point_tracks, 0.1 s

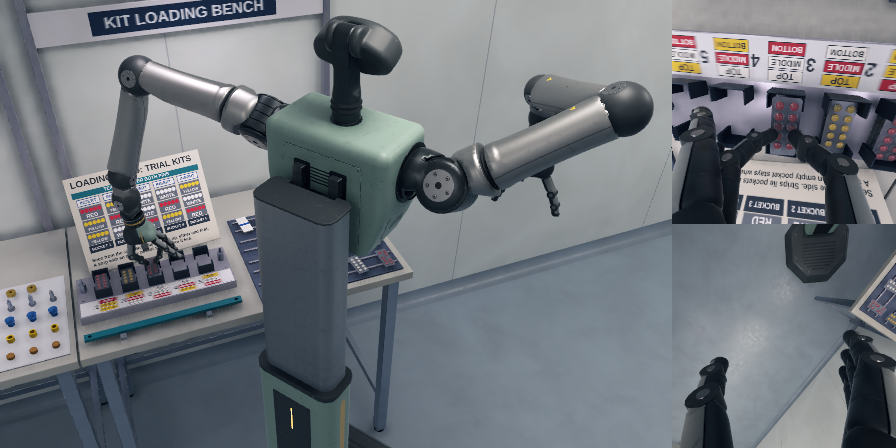R 481 -58 1606, -1 80 60, -83 -34 44, 126, tips 0 -75 145, 23 74 147, 0 74 147, -23 74 147. L -552 108 1895, 9 77 64, -92 31 -23, 10, tips 0 13 145, 23 -86 142, 0 -14 147, -23 -79 145. Base. Camera 1312, 1 -80 -60
0: (535.1, 158.8, 1.534)
1: (554.1, 209.4, 1.574)
2: (498.3, 190.6, 1.638)
3: (0.000, -0.075, 0.145)
4: (0.023, 0.074, 0.147)
5: (0.000, 0.074, 0.147)
6: (-0.023, 0.074, 0.147)
10: (137.6, 228.7, 1.819)
11: (144.3, 261.0, 1.891)
12: (154.4, 257.8, 1.898)
13: (0.000, 0.013, 0.145)
14: (0.023, -0.086, 0.142)
15: (0.000, -0.014, 0.147)
16: (-0.023, -0.079, 0.145)
base: (0.000, 0.000, 0.000)

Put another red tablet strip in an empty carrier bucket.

0: (535.0, 158.8, 1.534)
1: (554.1, 209.4, 1.574)
2: (498.3, 190.5, 1.638)
10: (137.9, 229.3, 1.824)
11: (146.3, 261.2, 1.897)
12: (153.0, 259.1, 1.902)
13: (0.000, 0.000, 0.139)
14: (0.023, -0.089, 0.140)
15: (0.000, 0.007, 0.136)
16: (-0.023, -0.078, 0.145)
